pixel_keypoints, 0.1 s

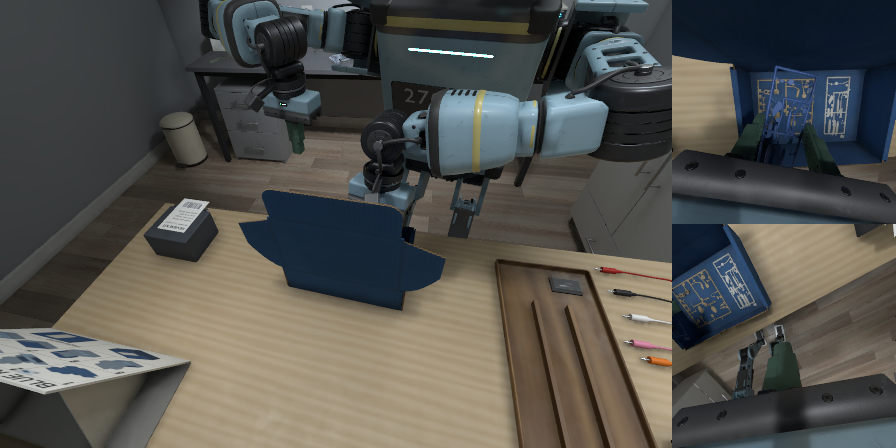R -82 -168 710, 6 71 70, -88 -29 38, 0. L 80 25 647, -1 80 60, -86 -32 41, 48. Base. Camera 602, -7 -71 -70

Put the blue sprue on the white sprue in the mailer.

R453303501467386499457383502 L518432526502504517530516528 B500500500
